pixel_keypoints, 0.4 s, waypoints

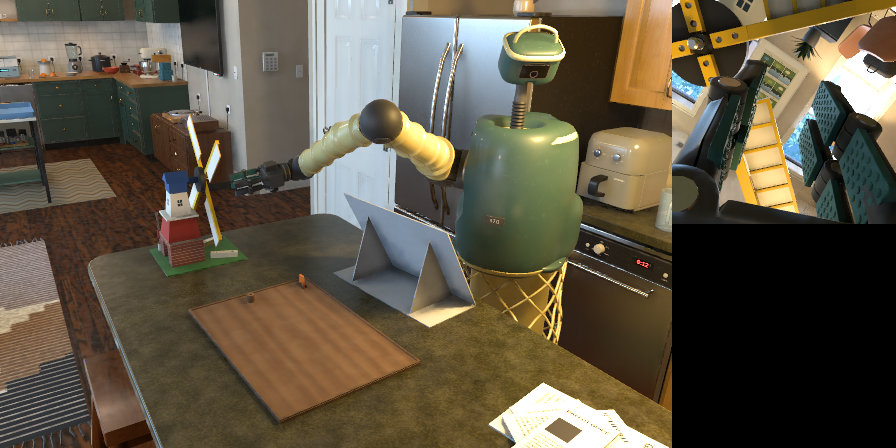R -319 -130 1833, -91 27 -31, 41 58 -71, 36. Base. Camera 797, 0 -93 -36

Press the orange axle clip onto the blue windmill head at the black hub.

R447433470414459488414458479 B500500500
